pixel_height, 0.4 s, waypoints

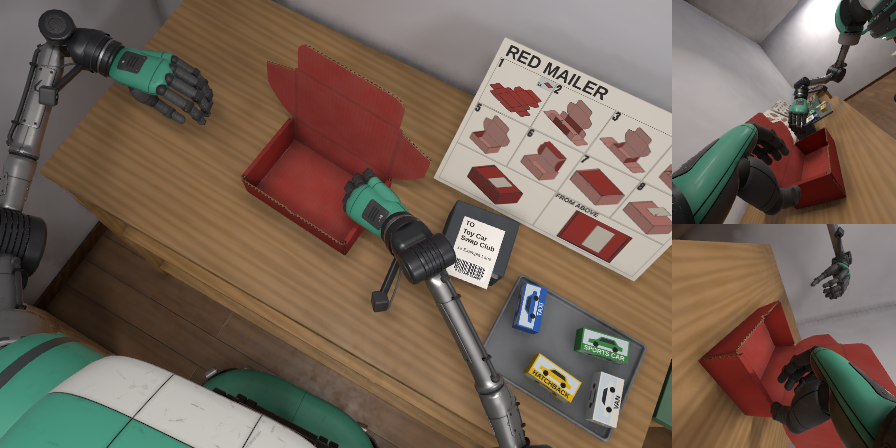R 76 853 350, 19 82 54, -86 -12 50, 25, tips 14 27 124, 21 70 125, 5 66 125, -13 67 122, -27 69 109. L -233 770 470, 53 82 -20, -77 57 28, 44, tips 15 -18 124, 21 -76 125, 4 -77 126, -13 -77 121, -27 -79 109. Base. Camera 960, 1 94 34, 100 -2 0

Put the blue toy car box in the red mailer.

R386216129489527517549t500474500i500529500m500526500r500525500l500522499 L190111194500507498501t500501500i500500500m500500500r500501500l500500500 B500500500
